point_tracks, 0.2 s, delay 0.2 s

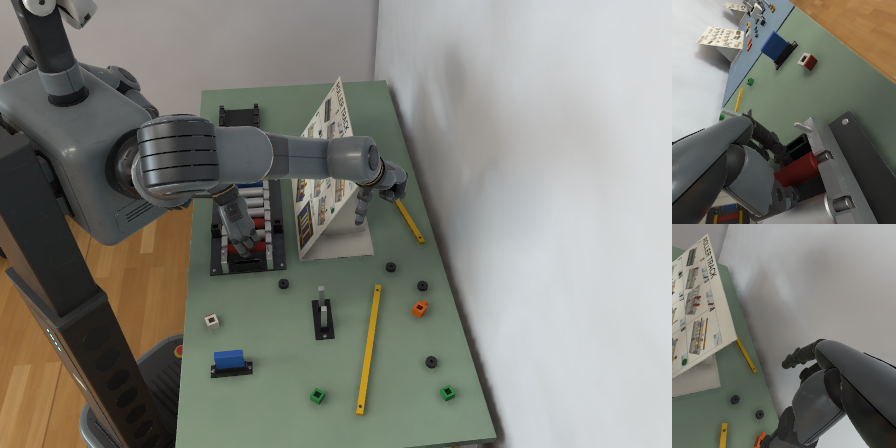R 87 -42 1199, -1 69 72, 67 -53 52, 71, tips 17 -13 122, 29 105 124, 6 44 75, -13 40 67. L -220 56 1474, 24 54 81, -38 -71 59, 12, tips 16 -27 123, 25 -65 125, 6 -45 63, -14 -43 57. Base. Camera 1932, 1 -69 -72
0: (381.6, 156.9, 1.113)
1: (363.3, 214.2, 1.176)
2: (391.5, 191.1, 1.223)
3: (0.017, -0.013, 0.122)
4: (0.029, 0.105, 0.124)
5: (0.006, 0.044, 0.075)
6: (-0.013, 0.040, 0.067)
10: (228.2, 219.0, 1.378)
11: (245.0, 240.6, 1.484)
12: (248.7, 249.9, 1.465)
13: (0.016, -0.027, 0.123)
14: (0.025, -0.065, 0.125)
15: (0.006, -0.045, 0.063)
16: (-0.014, -0.043, 0.057)
base: (0.000, 0.000, 0.000)

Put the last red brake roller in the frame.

0: (383.9, 158.4, 1.119)
1: (366.1, 213.6, 1.185)
2: (391.2, 194.0, 1.227)
3: (0.017, -0.005, 0.124)
4: (0.028, 0.092, 0.126)
5: (0.006, 0.043, 0.075)
6: (-0.013, 0.040, 0.068)
10: (227.9, 216.1, 1.372)
11: (244.5, 237.3, 1.479)
12: (248.7, 248.0, 1.458)
13: (0.017, -0.023, 0.123)
14: (0.025, -0.067, 0.125)
16: (-0.013, -0.042, 0.057)
